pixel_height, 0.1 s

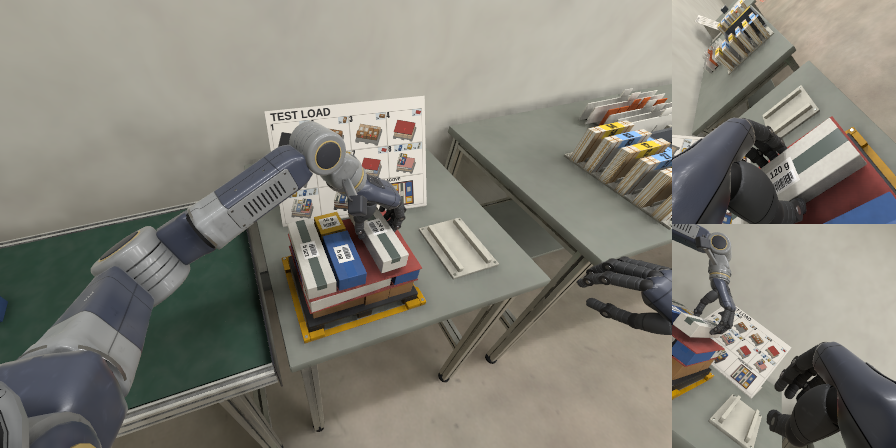R 405 437 263, -37 70 61, -36 -71 60, 21, tips 15 28 124, 21 65 126, 4 64 125, -13 65 122, -27 67 110. L 82 475 432, -1 100 0, -95 -1 -32, 49, tips 15 -15 124, 21 -79 125, 4 -79 124, -13 -79 121, -27 -77 109. Base. Camera 642, 0 73 69, 100 0 0

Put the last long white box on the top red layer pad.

R592292205t500500500i500500500m500500500r500500500l500500500 L376231163500502499485t501486498i500508499m500505499r500501500l500501500 B500500500
